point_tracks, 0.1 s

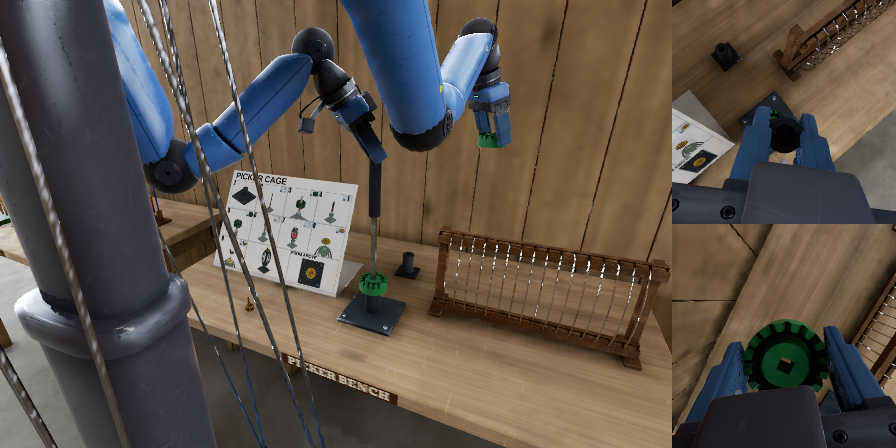R 375 -207 873, 35 84 43, 20 38 -90, 64. L 80 -141 742, 54 71 45, 25 38 -89, 24. Base. Camera 1309, -3 -92 -40
0: (484.7, 85.4, 0.822)
1: (483.5, 132.9, 0.911)
2: (504.4, 138.8, 0.835)
10: (343.5, 101.6, 0.688)
11: (378.7, 155.2, 0.723)
12: (371.1, 150.7, 0.762)
base: (0.000, 0.000, 0.000)

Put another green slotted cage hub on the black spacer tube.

0: (484.6, 85.2, 0.821)
1: (484.5, 133.1, 0.906)
2: (503.1, 138.3, 0.839)
10: (343.2, 113.4, 0.696)
11: (376.0, 164.5, 0.741)
12: (372.6, 162.2, 0.759)
